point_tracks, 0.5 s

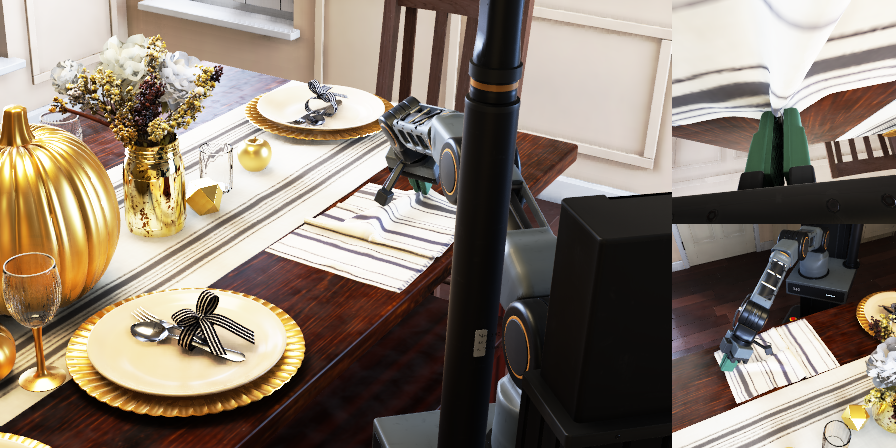R 160 -77 2049, 23 50 84, -88 -26 39, 5. Camera 1620, 3 -90 -44
0: (411.7, 144.8, 1.948)
1: (428.9, 182.8, 2.044)
2: (416.5, 179.4, 2.054)

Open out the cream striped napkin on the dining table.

0: (413.6, 149.5, 1.964)
1: (430.1, 185.9, 2.061)
2: (418.8, 182.7, 2.070)
